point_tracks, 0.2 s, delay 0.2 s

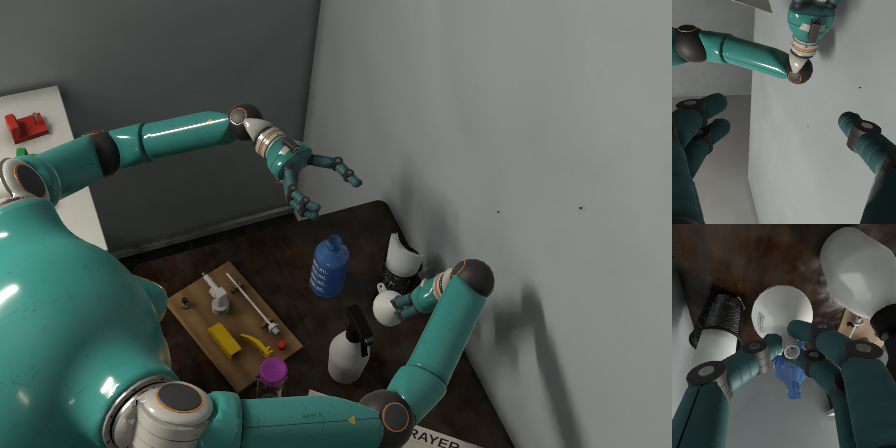R 134 152 1659, -42 24 87, -76 44 -49, 0, tips 0 -9 145, 12 11 147, -12 6 146. L -5 -53 1547, 72 60 -35, 68 -49 54, 92, tips 0 55 146, 12 -54 147, -12 -54 147. Base. Camera 2300, 11 -56 -82
0: (436.7, 290.8, 1.554)
1: (407.9, 299.0, 1.664)
2: (400.4, 304.1, 1.654)
3: (0.000, -0.009, 0.145)
4: (0.012, 0.011, 0.147)
5: (-0.012, 0.006, 0.146)
10: (286.0, 155.6, 1.589)
11: (353.0, 179.4, 1.577)
12: (310.8, 208.8, 1.516)
13: (0.000, 0.055, 0.146)
14: (0.012, -0.054, 0.147)
15: (-0.012, -0.054, 0.147)
base: (0.000, 0.000, 0.000)

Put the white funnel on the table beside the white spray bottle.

0: (421.1, 299.6, 1.625)
1: (411.9, 324.5, 1.729)
2: (405.2, 330.5, 1.720)
3: (0.000, -0.004, 0.143)
4: (0.012, 0.006, 0.145)
5: (-0.012, 0.004, 0.145)
10: (285.4, 155.7, 1.589)
11: (352.4, 179.5, 1.577)
12: (310.1, 208.8, 1.517)
